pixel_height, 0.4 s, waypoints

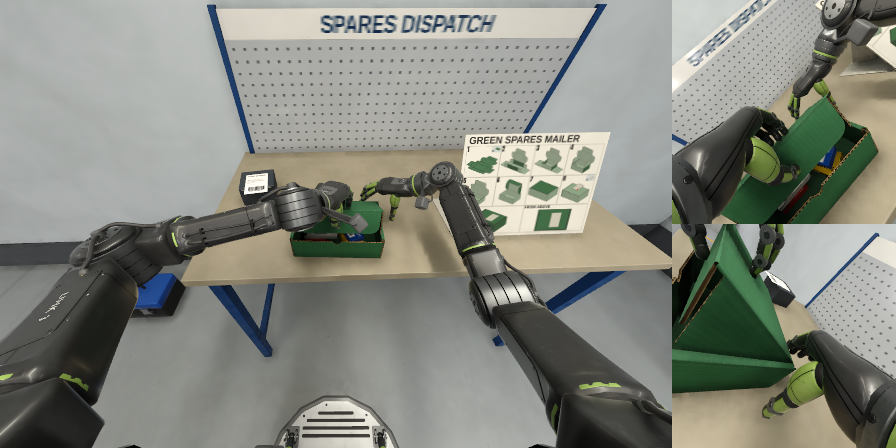R 131 472 539, -24 96 14, -83 -28 49, 95, tips 15 -8 124, 21 102 125, 4 102 126, -13 102 122, -28 98 106. L 15 395 430, 14 93 33, -37 36 -86, 49, tips 15 -14 125, 21 -79 125, 4 -77 125, -12 -74 122, -27 -76 109. Base. Head 0 45. Camera 534, 0 71 70, 100 0 0

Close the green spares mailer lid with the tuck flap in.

R376207061500500500499t500500500i500500500m500500500r500500500l500502499 L341218124498500501485t499496499i499502500m500500500r500500500l500500500 B500500500
